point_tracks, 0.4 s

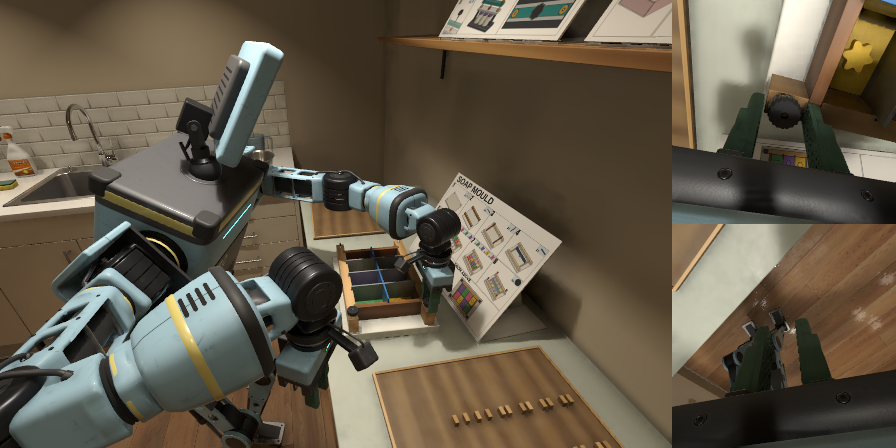R -29 252 520, 4 87 50, -38 47 -79, 22. L 228 188 836, 4 87 49, -12 -48 87, 36. Base. Camera 674, -4 -87 -49
0: (309.7, 333.0, 0.460)
1: (321.6, 377.7, 0.536)
2: (309.8, 401.4, 0.503)
10: (433.4, 260.0, 0.777)
11: (424.5, 292.8, 0.860)
12: (432.8, 308.2, 0.812)
base: (0.000, 0.000, 0.000)

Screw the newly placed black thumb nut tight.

0: (309.6, 332.9, 0.461)
1: (321.4, 377.6, 0.537)
2: (309.7, 401.3, 0.503)
10: (433.4, 260.1, 0.776)
11: (417.3, 296.9, 0.847)
12: (440.1, 303.6, 0.823)
